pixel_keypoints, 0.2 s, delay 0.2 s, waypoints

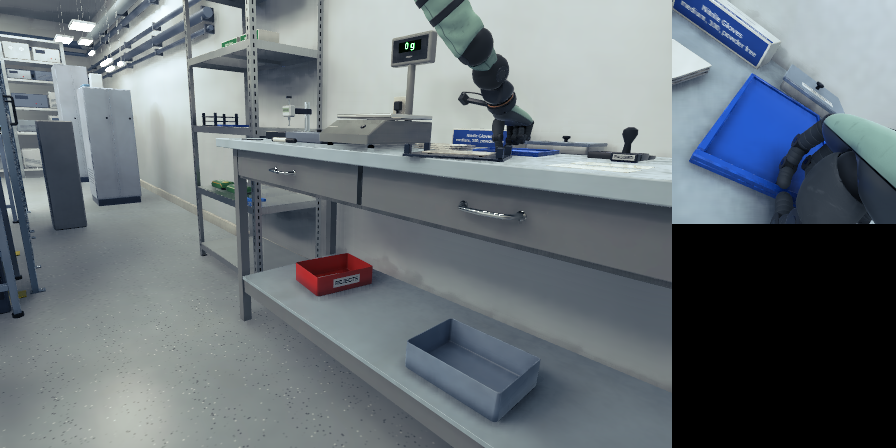R 444 -183 983, 9 93 37, 80 -29 53, 0, tips 15 35 109, 21 52 109, 5 44 64, -12 41 57, -27 38 52. Base. Camera 715, 2 -97 -25

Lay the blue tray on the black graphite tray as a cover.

R673310500666382497670381497t504519489i499483487m500500500r500500500l500500500 B500500500
